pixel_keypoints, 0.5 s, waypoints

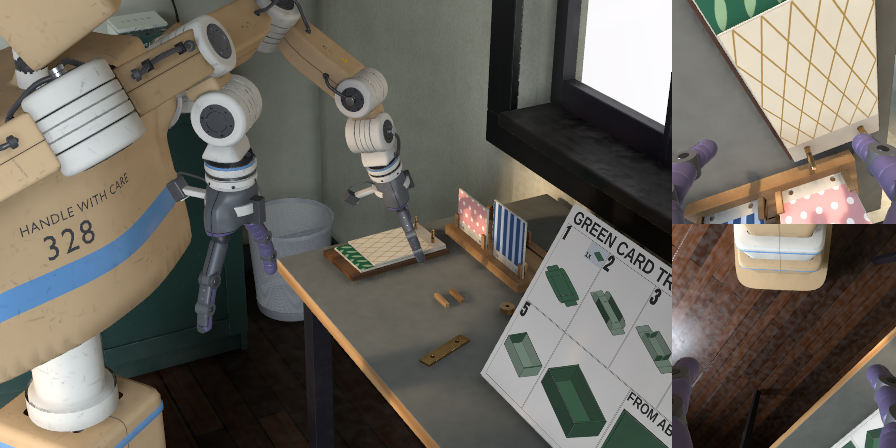R -118 81 1361, 2 89 46, 47 -42 78, 126, tips 0 -74 146, 0 74 147. L 138 19 2021, 34 73 59, -15 -58 80, 106, tips 0 62 146, 0 -61 147. Base. Camera 1015, -2 -89 -46

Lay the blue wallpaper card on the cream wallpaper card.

R397467500369641500434558500 L574459475630473460591561495t500500500i500499500 B500500500
